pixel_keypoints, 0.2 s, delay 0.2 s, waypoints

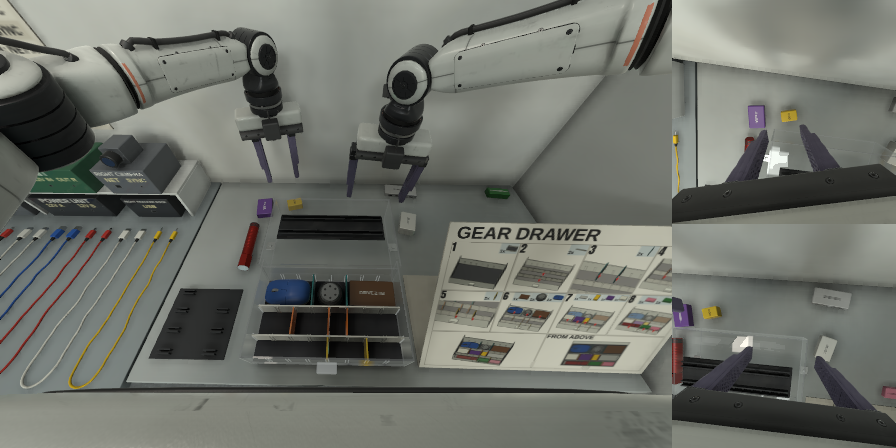R 95 -73 535, -6 52 85, 99 10 1, 114. L -139 -130 582, 0 61 79, 96 -21 16, 58. Base. Head 0 52. Camera 515, 0 -62 -79

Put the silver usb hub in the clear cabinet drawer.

R570376592533429588585435571 L436359500461420499431428501 B500500500 E505498
